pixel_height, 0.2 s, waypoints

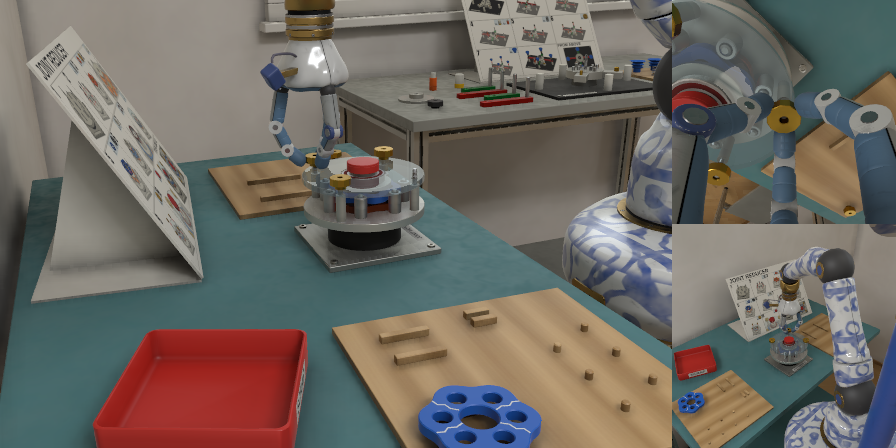R -35 248 902, 0 100 0, -53 0 85, 20, tips 0 -17 146, 15 9 146, -16 10 146. Base. Camera 361, -1 36 93, 100 3 0

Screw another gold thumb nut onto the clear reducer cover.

R313154113500559500485t500512494i485493492m512491493 B500500500
